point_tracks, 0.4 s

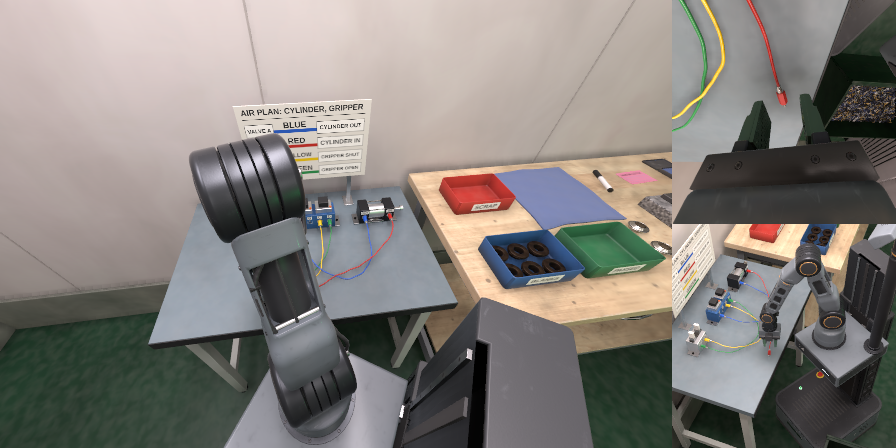R -177 206 717, -7 72 69, 40 65 -64, 39. Base. Head -65 46. Camera 722, 0 -70 -72
0: (266.4, 271.6, 0.635)
1: (268.8, 288.7, 0.736)
2: (273.9, 306.4, 0.698)
base: (0.000, 0.000, 0.000)
head: (-1.138, 0.799)

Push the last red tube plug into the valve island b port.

0: (268.8, 277.1, 0.663)
1: (271.1, 294.6, 0.761)
2: (275.6, 308.4, 0.731)
